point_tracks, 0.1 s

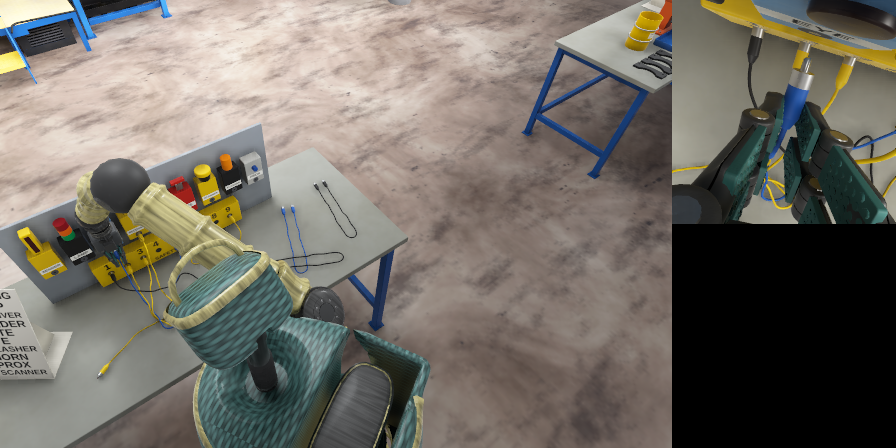R -738 114 1512, -3 62 78, 81 -44 38, 13. Base. Camera 1433, 1 -65 -76
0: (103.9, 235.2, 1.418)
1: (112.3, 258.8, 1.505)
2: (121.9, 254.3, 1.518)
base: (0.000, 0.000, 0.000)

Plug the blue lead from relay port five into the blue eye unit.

0: (103.5, 234.6, 1.420)
1: (113.7, 257.4, 1.510)
2: (119.8, 254.6, 1.518)
